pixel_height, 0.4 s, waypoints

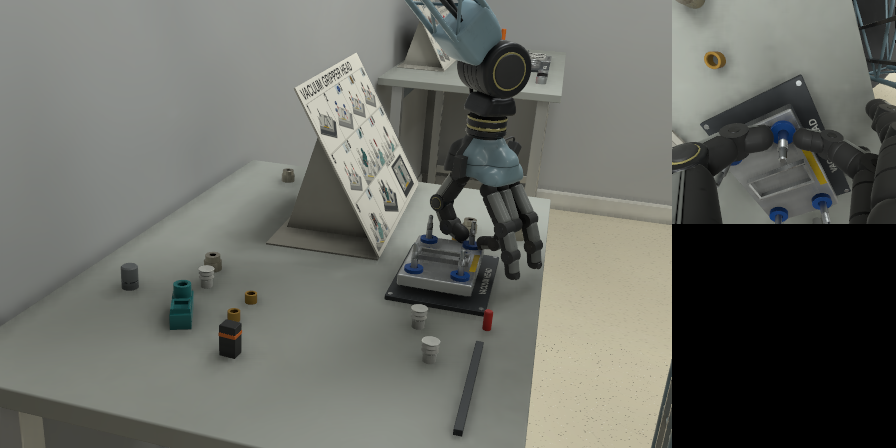R 238 446 1120, 0 100 0, 70 0 -71, 19, tips 0 -23 158, 30 95 176, 0 19 160, -30 95 176. Base. Camera 488, 2 35 93, 100 -5 0

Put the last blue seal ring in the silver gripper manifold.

R472242042499500501502t500499500i500500500m500501500r500500500 B501500500
